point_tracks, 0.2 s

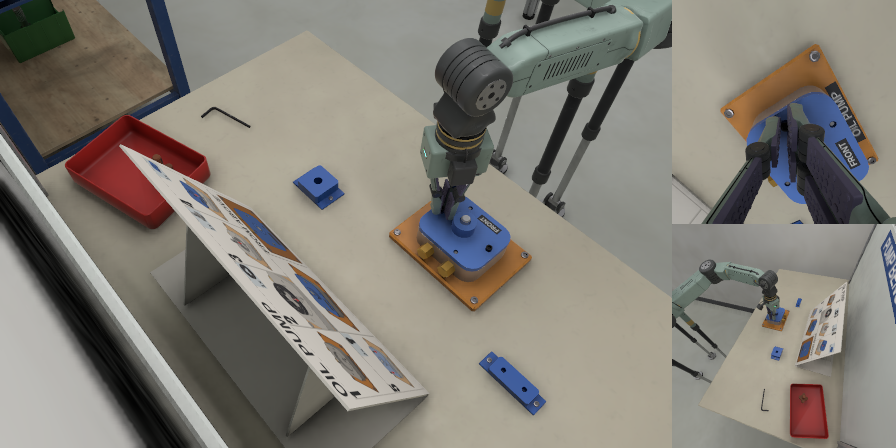R 164 -32 863, 1 57 82, 99 -11 7, 6. Base. Camera 766, -1 -57 -82
0: (454.6, 148.9, 0.764)
1: (433.5, 202.9, 0.862)
2: (449.9, 201.1, 0.864)
base: (0.000, 0.000, 0.000)

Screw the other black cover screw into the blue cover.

0: (454.5, 148.7, 0.766)
1: (433.0, 199.3, 0.867)
2: (450.1, 204.2, 0.861)
